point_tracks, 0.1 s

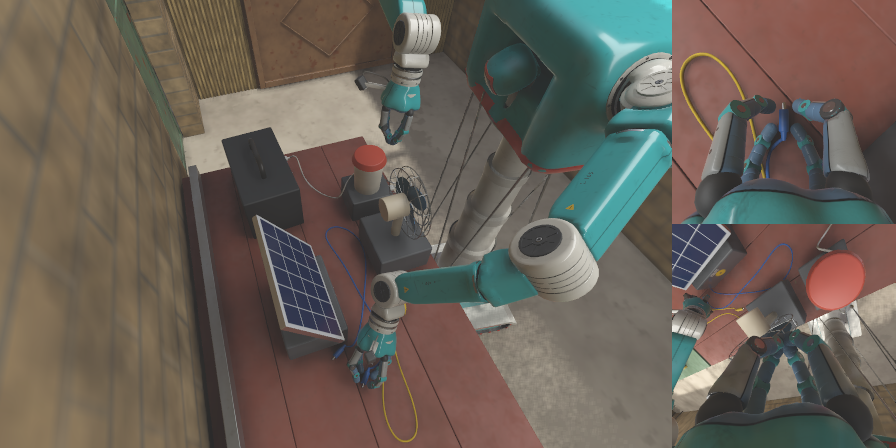R 123 -191 817, -12 75 65, 84 -27 47, 0, tips 0 -4 123, 6 0 123, 0 4 123, -6 0 124. L 65 327 789, -23 93 29, -87 -6 -49, 29, tips 0 22 123, 21 0 123, 0 -20 123, -20 0 123. Base. Camera 848, -1 -60 -80
0: (403.1, 83.5, 0.739)
1: (386.8, 138.0, 0.812)
2: (393.8, 136.6, 0.821)
3: (0.000, -0.004, 0.123)
4: (0.006, 0.000, 0.123)
5: (0.000, 0.004, 0.123)
6: (-0.006, 0.000, 0.124)
10: (379.8, 327.6, 0.754)
11: (355.5, 376.3, 0.777)
12: (374.2, 373.1, 0.801)
13: (0.000, 0.022, 0.123)
14: (0.021, 0.000, 0.123)
15: (0.000, -0.020, 0.123)
16: (-0.020, 0.000, 0.123)
base: (0.000, 0.000, 0.000)

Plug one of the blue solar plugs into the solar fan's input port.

0: (402.9, 83.7, 0.739)
1: (386.7, 138.2, 0.812)
2: (393.6, 136.8, 0.821)
3: (0.000, 0.026, 0.097)
4: (-0.033, 0.000, 0.082)
5: (0.000, -0.034, 0.082)
6: (0.034, 0.000, 0.081)
10: (380.0, 328.1, 0.756)
11: (357.4, 376.4, 0.781)
12: (373.0, 373.7, 0.801)
13: (0.000, 0.017, 0.123)
14: (0.016, 0.000, 0.123)
15: (0.000, -0.016, 0.124)
16: (-0.017, 0.000, 0.124)
